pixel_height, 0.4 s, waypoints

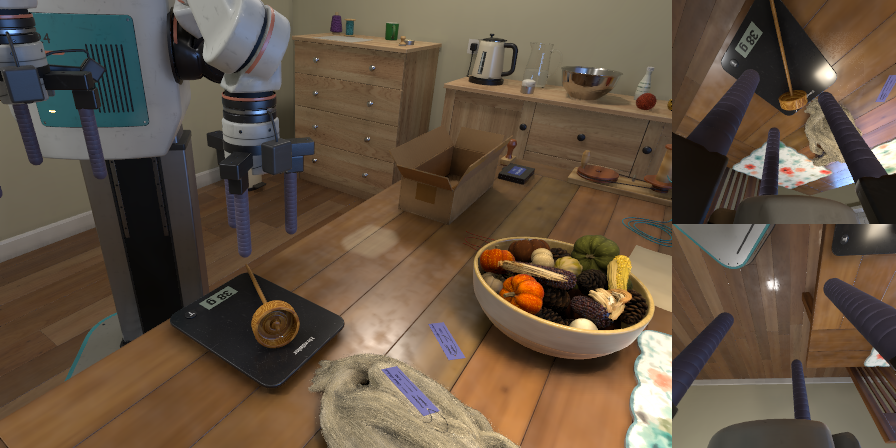R -367 223 539, 0 100 0, 99 0 16, 116. L -97 298 535, 1 100 -1, 94 0 35, 80. Camera 463, 2 47 88, 100 -4 0

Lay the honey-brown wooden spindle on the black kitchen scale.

done
